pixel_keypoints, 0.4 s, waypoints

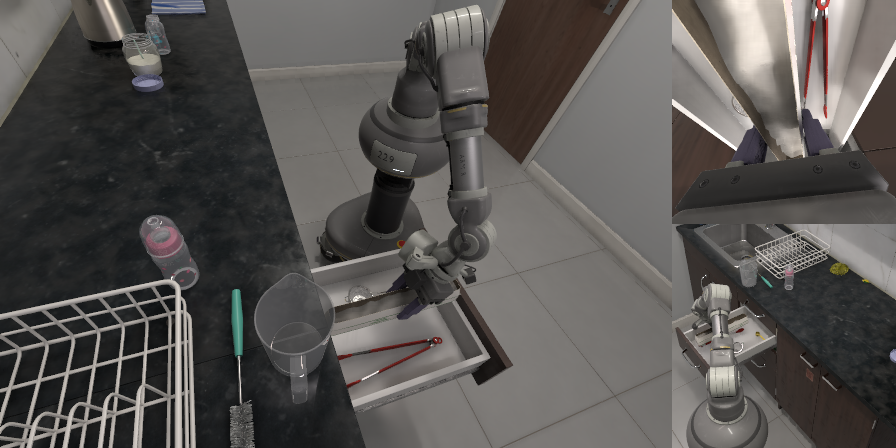R 140 175 692, -47 66 58, 30 74 -60, 48. Camera 759, 8 -65 -76

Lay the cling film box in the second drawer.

R583593560546618549556654558
